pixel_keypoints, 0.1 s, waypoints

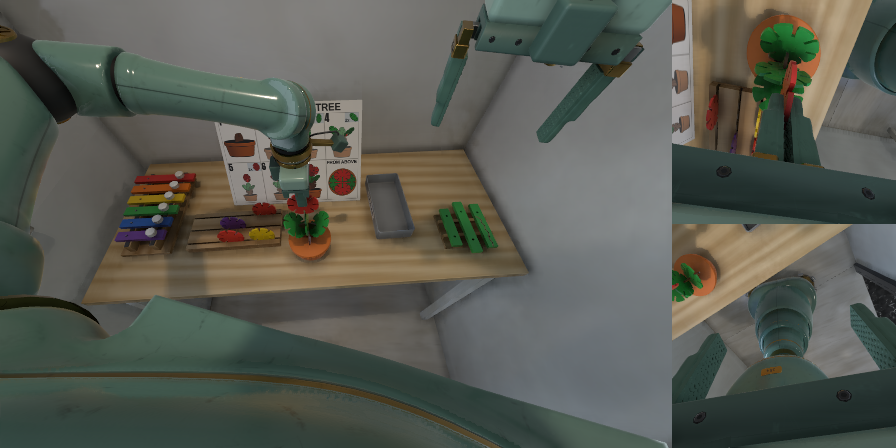R 181 -119 274, 0 54 84, 97 21 -13, 110. L -75 -54 524, 0 54 84, 6 84 -54, 4. Base. Camera 637, 0 -54 -84

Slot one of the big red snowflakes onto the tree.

R745132500597332500715358499 L457400503465467506465459499 B500500500
